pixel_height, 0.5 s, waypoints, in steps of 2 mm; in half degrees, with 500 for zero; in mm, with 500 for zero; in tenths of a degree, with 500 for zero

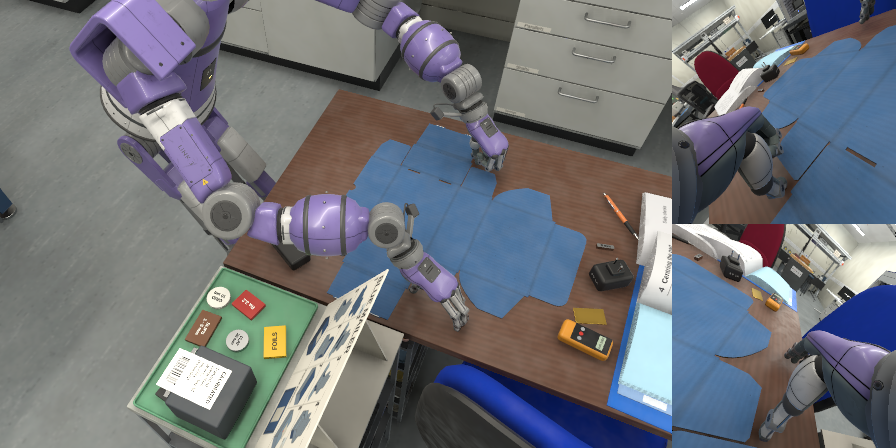R 164 1010 545, 8 99 -6, 78 -10 -61, 96, tips 15 -12 123, 21 105 124, 4 107 126, -13 107 121. L 313 1018 908, 4 100 -4, -67 5 74, 4, tips -1 -20 120, 20 -36 72, 6 -43 75, -10 -41 66. Base. Camera 1771, -3 80 60, 100 4 0

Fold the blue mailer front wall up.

R437302379t500500500i500500500m500500500r500500500 L482170375500500500498t501498499i500500500m500500500r500500500 B500500500
